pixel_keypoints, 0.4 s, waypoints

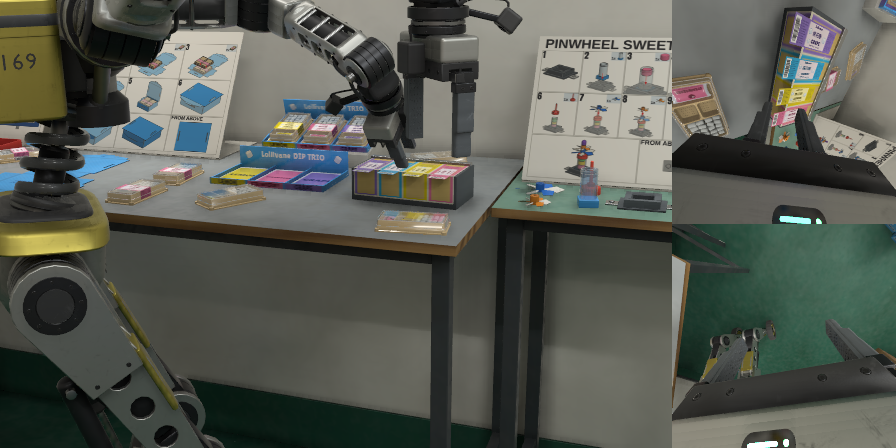R 119 -103 1077, 2 96 29, 36 26 -90, 110. L 117 -123 1544, 31 59 74, 33 -80 50, 33. Base. Camera 435, -2 -96 -29

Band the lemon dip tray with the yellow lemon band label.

R600216500 L556345524578397523570433523 B500500500
